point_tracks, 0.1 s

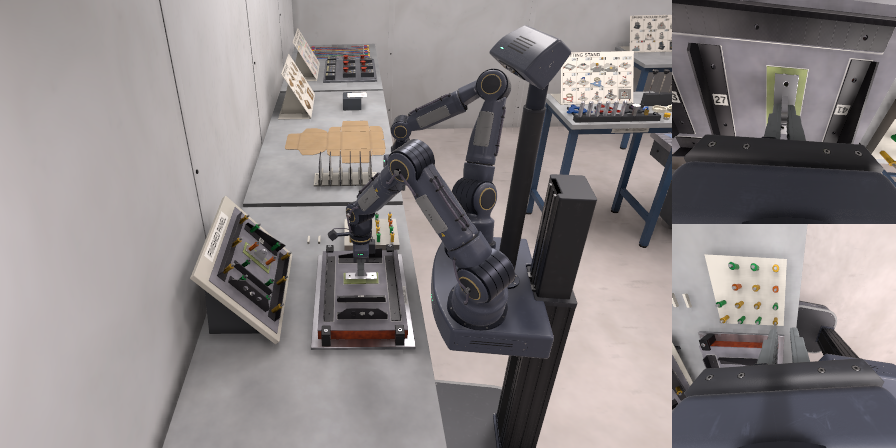R 224 -131 1855, 3 84 54, 99 -9 8, 17. L 80 150 1683, 3 84 54, 2 -54 84, 7. Base. Camera 1966, -3 -84 -54
0: (399.8, 155.1, 1.790)
1: (393.3, 186.5, 1.853)
2: (403.6, 185.6, 1.856)
10: (359.7, 238.8, 1.619)
11: (359.8, 267.2, 1.695)
12: (359.9, 272.4, 1.672)
base: (0.000, 0.000, 0.000)

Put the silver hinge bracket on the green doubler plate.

10: (359.8, 240.0, 1.622)
11: (359.9, 269.0, 1.694)
12: (360.0, 272.8, 1.678)
